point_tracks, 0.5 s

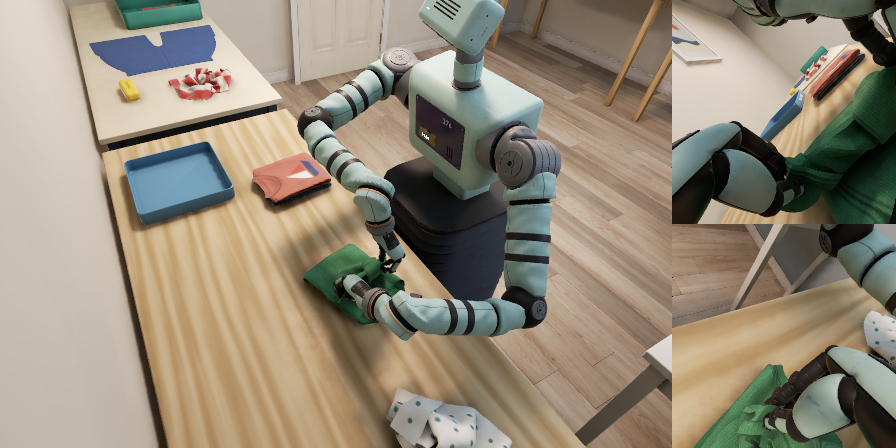R 119 94 1030, -20 54 82, 65 70 -30, 0, tips 11 31 105, 18 42 105, 1 45 105. L 21 162 958, -32 41 85, 61 78 -15, 0, tips 16 -35 103, 17 -49 106, 4 -45 105. Base. Camera 851, 1 -72 -69
0: (399.8, 236.4, 0.932)
1: (380.8, 258.7, 1.033)
2: (386.4, 264.6, 1.027)
3: (0.011, 0.031, 0.105)
4: (0.018, 0.042, 0.105)
5: (0.001, 0.045, 0.105)
10: (364.0, 278.1, 0.855)
11: (347.0, 297.6, 0.956)
12: (341.6, 290.6, 0.959)
13: (0.016, -0.035, 0.103)
14: (0.017, -0.049, 0.106)
15: (0.004, -0.045, 0.105)
base: (0.000, 0.000, 0.000)

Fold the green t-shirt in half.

0: (400.7, 246.9, 0.950)
1: (381.2, 267.1, 1.051)
2: (386.7, 273.1, 1.045)
3: (0.019, 0.073, 0.077)
4: (0.014, 0.013, 0.087)
5: (0.005, 0.031, 0.098)
10: (365.9, 288.7, 0.873)
11: (348.1, 306.0, 0.974)
12: (342.8, 298.8, 0.977)
13: (0.020, -0.071, 0.078)
14: (0.016, -0.019, 0.089)
15: (0.004, -0.031, 0.097)
